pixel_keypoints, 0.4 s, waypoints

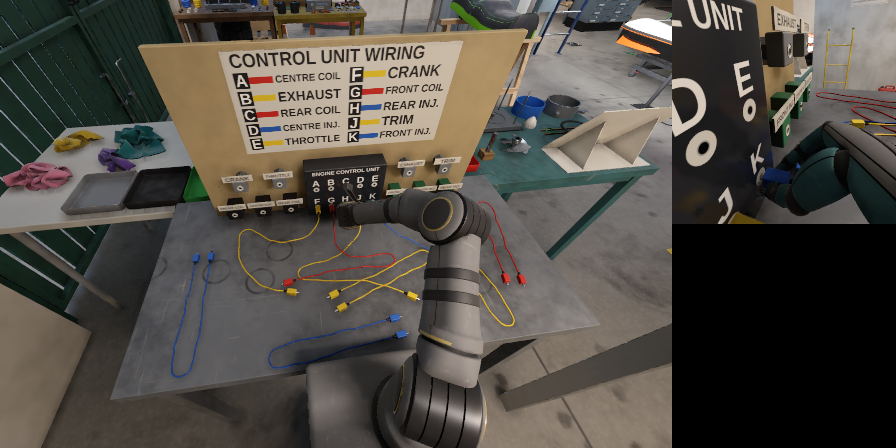R 123 -64 908, -8 -10 99, 99 -9 8, 2, tips 12 30 103, 13 51 105, 6 37 53. Base. Head -8 49. Camera 706, 0 -66 -75

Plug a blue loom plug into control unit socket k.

R543468508533466508536467507t505520491i504478490m500500500 B500500500
